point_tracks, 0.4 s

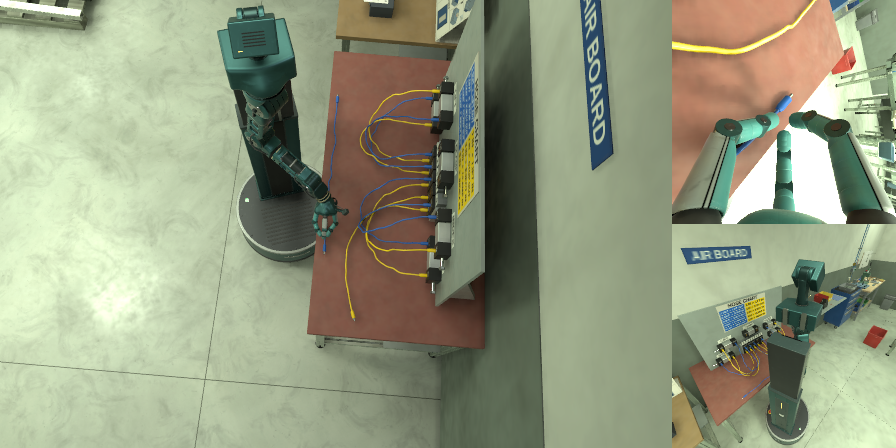R -48 41 2165, -7 92 38, -87 13 -47, 15, tips 0 -16 152, 14 8 152, -14 8 152. Base. Camera 2122, 3 -30 -95
0: (325.0, 205.5, 2.119)
1: (327.1, 232.6, 2.173)
2: (319.4, 233.8, 2.157)
3: (0.000, -0.016, 0.152)
4: (0.014, 0.008, 0.152)
5: (-0.014, 0.008, 0.152)
base: (0.000, 0.000, 0.000)

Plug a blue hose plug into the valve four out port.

0: (325.2, 207.7, 2.120)
1: (327.3, 234.7, 2.175)
2: (319.6, 235.9, 2.158)
3: (0.000, -0.015, 0.152)
4: (0.014, 0.009, 0.152)
5: (-0.014, 0.009, 0.152)
